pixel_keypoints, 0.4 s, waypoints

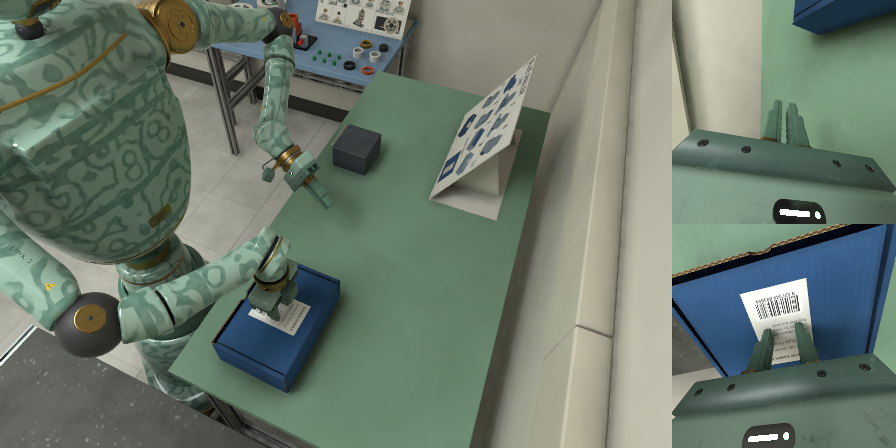R -121 181 949, 1 62 78, 44 -70 56, 30. L -22 -51 1059, 64 77 3, -37 28 89, 8. Base. Camera 1726, -1 -62 -78

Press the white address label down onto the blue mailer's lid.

R436582503438637505448613501 L458409500487470503492463497 B500500500
